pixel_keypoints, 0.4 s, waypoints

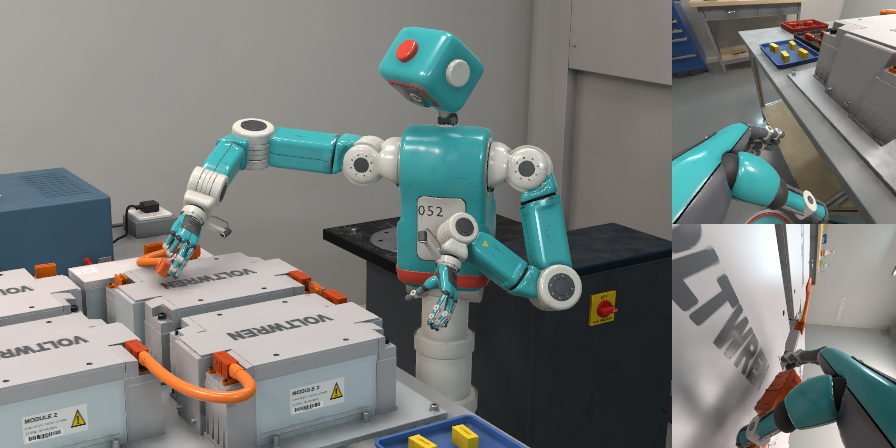R -277 74 1875, -54 84 4, 22 19 -96, 63, tips 12 -9 80, 16 67 83, 4 66 83, -6 26 44, -14 26 39. L 147 149 1924, -72 69 2, -46 -51 73, 63, tips 10 8 81, 14 -69 82, 3 -70 83, -8 -70 80, -19 -69 68. Camera 1588, 0 -96 -27

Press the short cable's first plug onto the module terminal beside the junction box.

R392473512353557507358567507t495501500m500500500r500500500l500500500 L633555500
